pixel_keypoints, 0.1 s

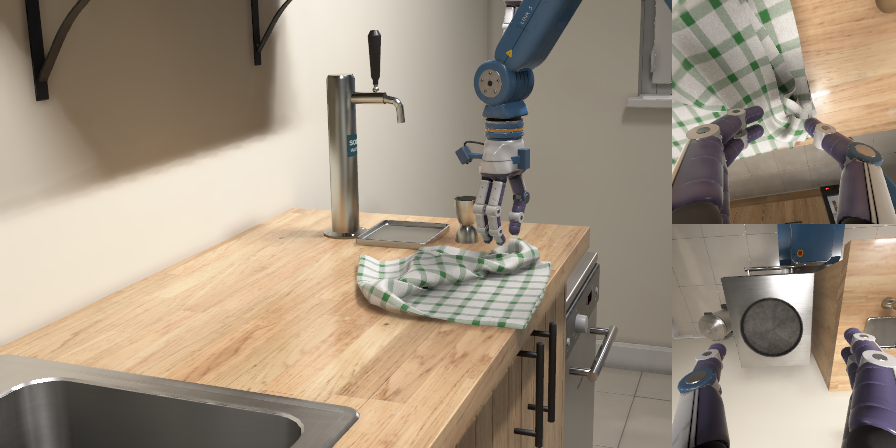R 379 -360 1930, 4 97 23, -40 23 -89, 126, tips 0 -75 146, 12 74 147, -12 74 147. L 268 9 1489, 4 97 22, 65 -20 74, 44, tips 0 31 145, 12 -30 147, -12 -31 147. Camera 1340, -4 -97 -23

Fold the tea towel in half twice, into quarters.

R682151500 L661370495672475496650488494t500500500i500500500m500500500
